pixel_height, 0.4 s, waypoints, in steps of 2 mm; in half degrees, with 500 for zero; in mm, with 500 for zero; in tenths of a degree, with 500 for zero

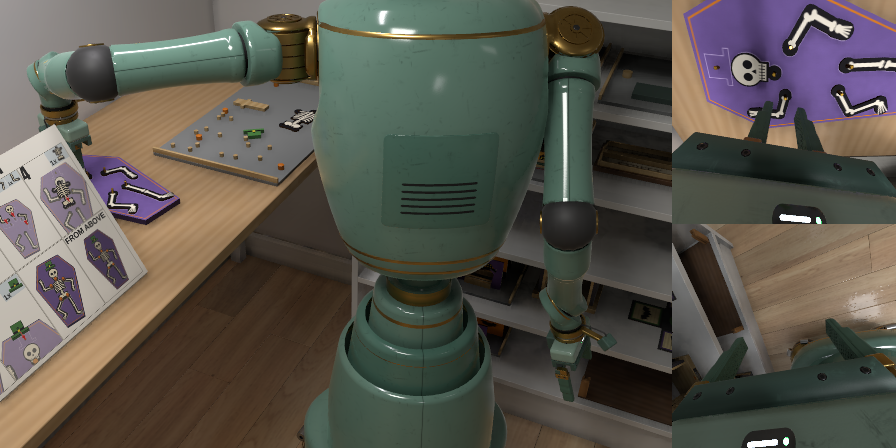R 496 1180 1181, 29 96 1, -50 16 -85, 110. L -538 812 1391, 0 100 1, 74 0 -67, 31. Base. Camera 1648, 0 56 83, 100 0 0

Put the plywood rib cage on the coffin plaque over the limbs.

R576373234 L144144423499496500529 B500500500
